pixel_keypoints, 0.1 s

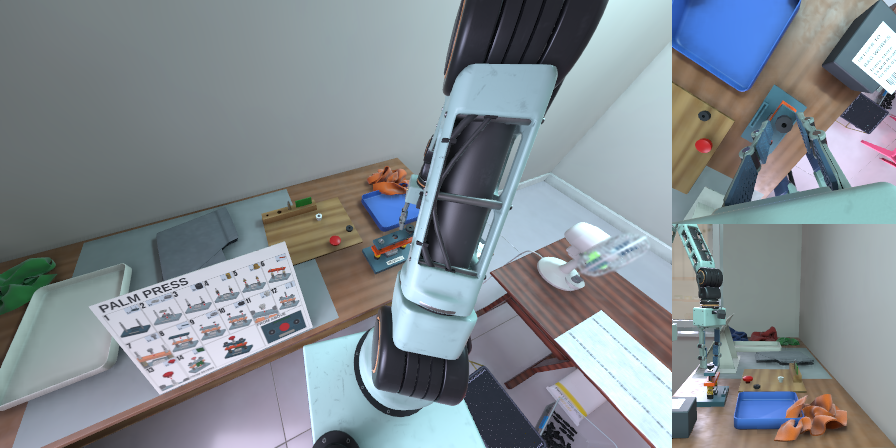R 251 5 747, 0 63 77, 96 22 -19, 43. Base. Camera 736, 0 -63 -78

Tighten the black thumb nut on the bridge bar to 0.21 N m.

R584462500564497500583504500
